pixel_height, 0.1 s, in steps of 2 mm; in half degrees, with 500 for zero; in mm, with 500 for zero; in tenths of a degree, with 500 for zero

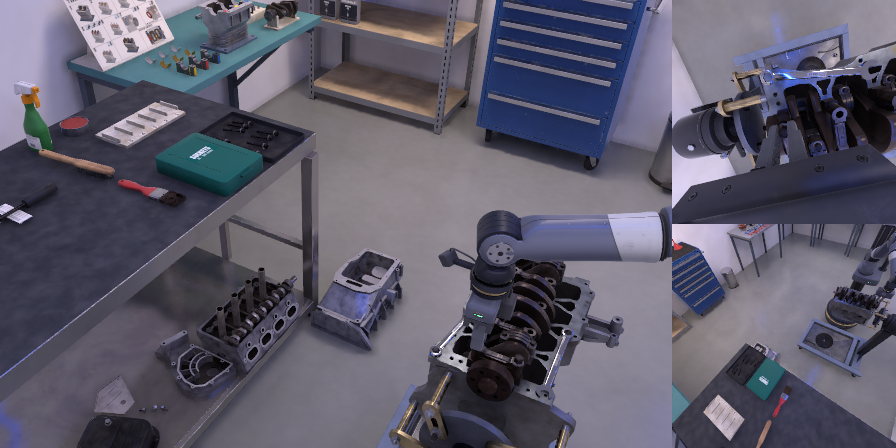R 264 845 808, 0 100 0, 43 0 90, 13. Base. Camera 1864, 1 60 80, 100 -2 0

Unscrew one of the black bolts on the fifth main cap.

R478338510500495500487 B500500500
